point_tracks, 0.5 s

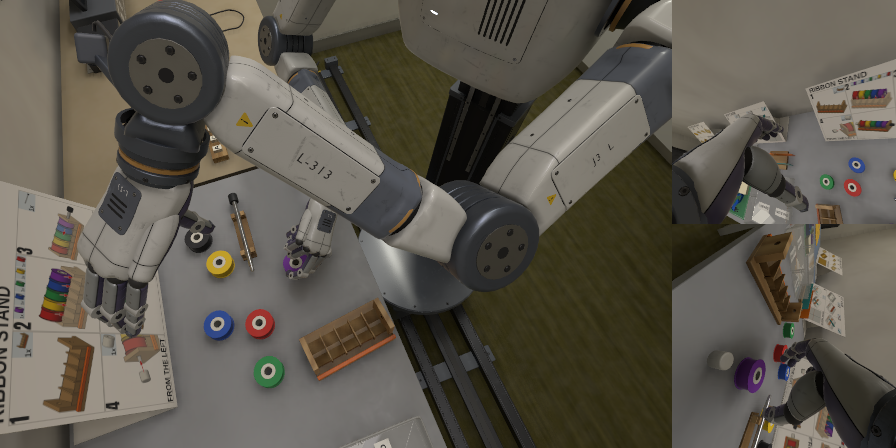R -88 61 815, -68 42 60, 12 87 -47, 72, tips 15 3 125, 24 90 125, 6 91 125, -10 40 66, -21 40 59. L -182 43 413, 4 47 88, 65 -68 34, 96, tips 15 12 123, 21 -106 124, 4 -106 125, -13 -107 122, -28 -104 102. Base. Camera 814, -4 -47 -88
0: (331.5, 228.5, 0.743)
1: (290.7, 232.5, 0.836)
2: (293.9, 273.1, 0.793)
3: (0.015, 0.003, 0.125)
4: (0.024, 0.090, 0.125)
5: (0.006, 0.091, 0.125)
6: (-0.010, 0.040, 0.066)
7: (-0.021, 0.040, 0.059)
10: (95.4, 204.9, 0.307)
11: (203.1, 225.7, 0.432)
12: (114.7, 305.4, 0.393)
13: (0.015, 0.012, 0.123)
14: (0.021, -0.106, 0.124)
15: (0.004, -0.106, 0.125)
16: (-0.013, -0.107, 0.122)
17: (-0.028, -0.104, 0.102)
base: (0.000, 0.000, 0.000)

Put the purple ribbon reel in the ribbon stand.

0: (334.7, 230.5, 0.750)
1: (292.4, 234.4, 0.841)
2: (296.2, 274.7, 0.798)
10: (95.2, 205.1, 0.307)
11: (202.9, 225.9, 0.432)
12: (114.5, 305.5, 0.393)
